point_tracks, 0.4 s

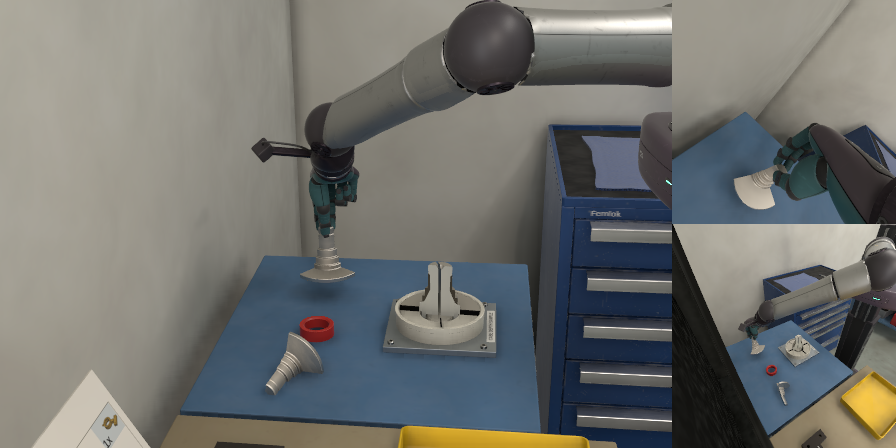R -17 3 1533, 3 90 44, -2 -44 90, 4, tips 15 36 124, 23 55 125, 5 55 125, -10 42 56, -22 42 51. Base. Camera 690, -3 -93 -37
0: (321.6, 155.8, 1.480)
1: (324.4, 228.0, 1.522)
2: (324.3, 221.4, 1.544)
3: (0.015, 0.036, 0.124)
4: (0.023, 0.055, 0.125)
5: (0.005, 0.055, 0.125)
6: (-0.010, 0.042, 0.056)
7: (-0.022, 0.042, 0.051)
base: (0.000, 0.000, 0.000)

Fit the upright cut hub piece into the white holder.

0: (343.0, 136.2, 1.403)
1: (346.1, 211.3, 1.450)
2: (349.5, 205.4, 1.467)
3: (0.017, 0.056, 0.116)
4: (0.021, 0.044, 0.121)
5: (0.005, 0.046, 0.120)
6: (-0.010, 0.043, 0.056)
